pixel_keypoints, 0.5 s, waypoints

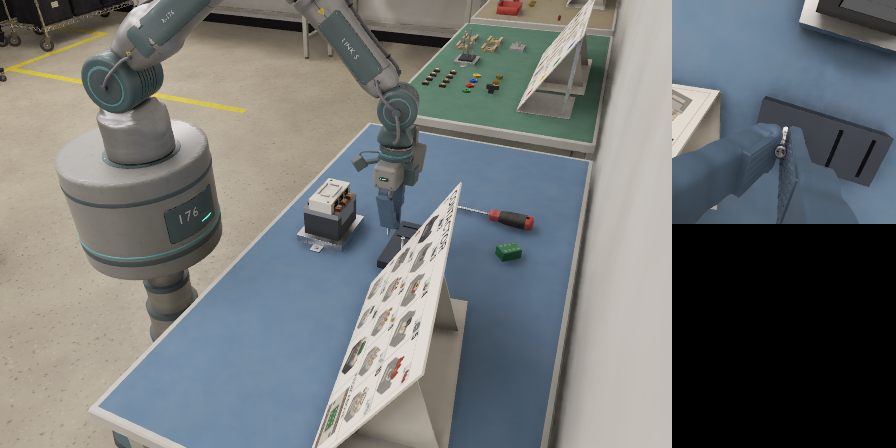R 114 -1 1115, 0 87 49, 43 -45 79, 4. Base. Camera 732, -2 -82 -57

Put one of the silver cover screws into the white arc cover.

R509330562506412560509408555 B500500500
